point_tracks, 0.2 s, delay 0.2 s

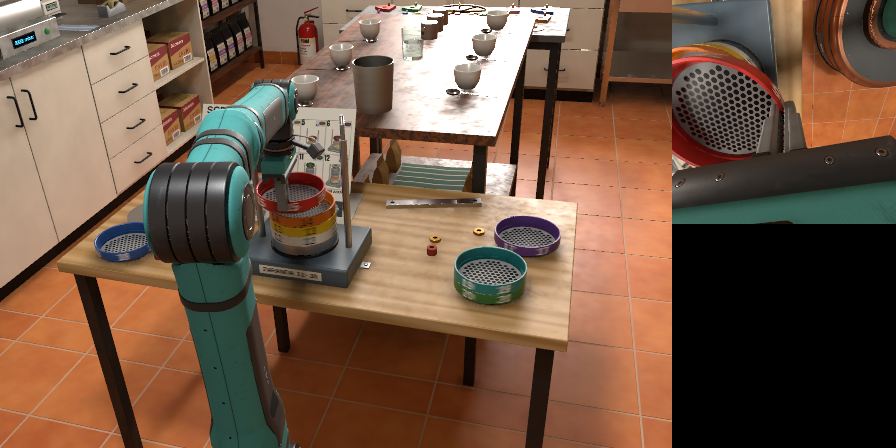R -110 -42 1439, 4 87 49, -16 49 -86, 4. Base. Camera 876, -6 -87 -49
0: (277.4, 149.9, 1.380)
1: (283.5, 200.2, 1.449)
2: (281.0, 205.5, 1.429)
base: (0.000, 0.000, 0.000)

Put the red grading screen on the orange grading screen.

0: (291.1, 148.3, 1.418)
1: (296.5, 197.5, 1.486)
2: (295.4, 201.9, 1.469)
